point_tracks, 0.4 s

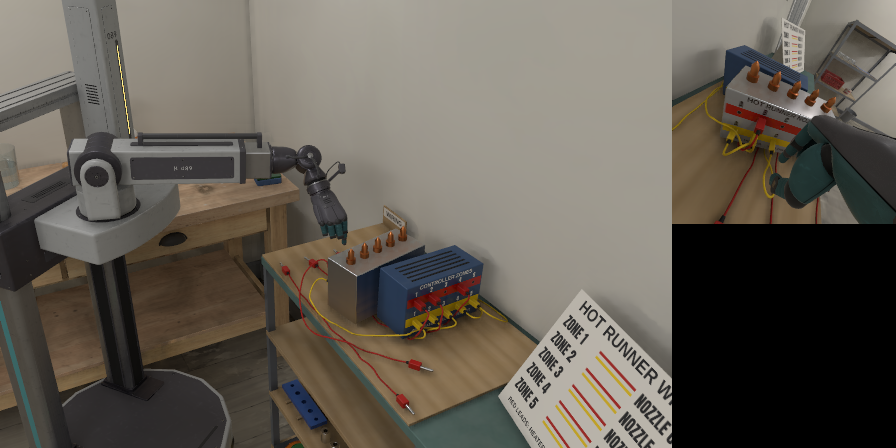R 15 37 1811, 17 83 54, 38 45 -81, 4, tips 15 31 122, 16 64 122, 6 36 87, -9 31 78, -18 32 70. Base. Camera 1884, 1 -88 -48
0: (332.6, 199.5, 1.747)
1: (338.7, 234.8, 1.821)
2: (342.1, 238.9, 1.802)
3: (0.015, 0.031, 0.122)
4: (0.016, 0.064, 0.122)
5: (0.006, 0.036, 0.087)
6: (-0.009, 0.031, 0.078)
7: (-0.018, 0.032, 0.070)
base: (0.000, 0.000, 0.000)

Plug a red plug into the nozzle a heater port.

0: (335.6, 201.5, 1.762)
1: (339.7, 235.8, 1.839)
2: (344.4, 238.7, 1.825)
3: (0.015, 0.036, 0.121)
4: (0.016, 0.059, 0.121)
5: (0.006, 0.036, 0.086)
6: (-0.009, 0.031, 0.077)
7: (-0.017, 0.032, 0.071)
